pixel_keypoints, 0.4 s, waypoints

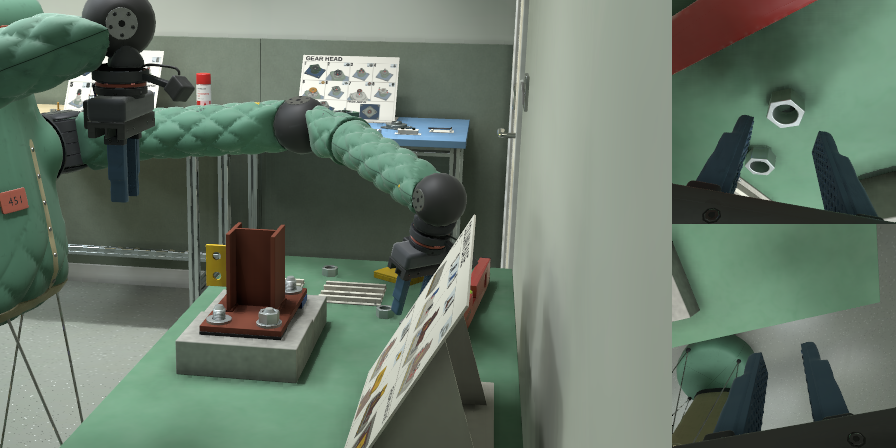R -267 -44 1249, -2 97 25, -15 24 -96, 28. L 130 139 1715, -19 86 47, -82 12 -56, 47. Camera 602, 2 -97 -24

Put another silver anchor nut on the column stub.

R286306500 L589557505559648505586639504
